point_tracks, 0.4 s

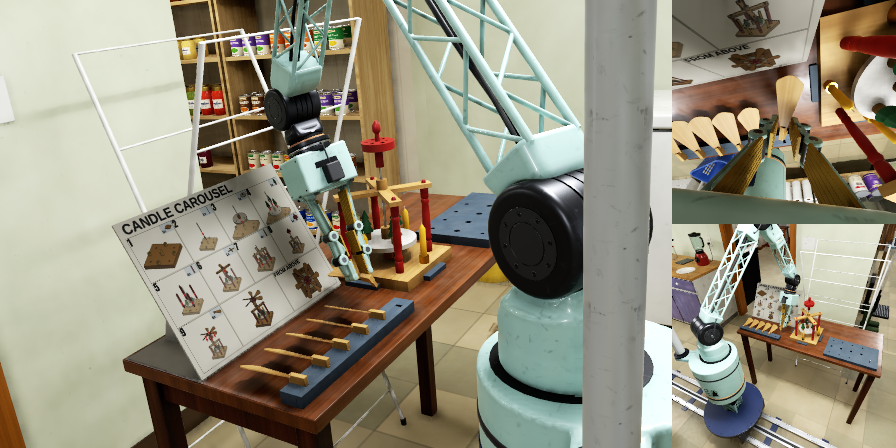R 39 83 1330, 37 93 3, 78 -33 53, 23. Base. Camera 579, -11 -94 -31
0: (332.4, 208.5, 1.326)
1: (346.3, 269.1, 1.318)
2: (363.1, 261.2, 1.341)
base: (0.000, 0.000, 0.000)

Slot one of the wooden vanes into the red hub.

0: (322.8, 161.7, 1.351)
1: (332.5, 220.9, 1.344)
2: (340.9, 219.0, 1.355)
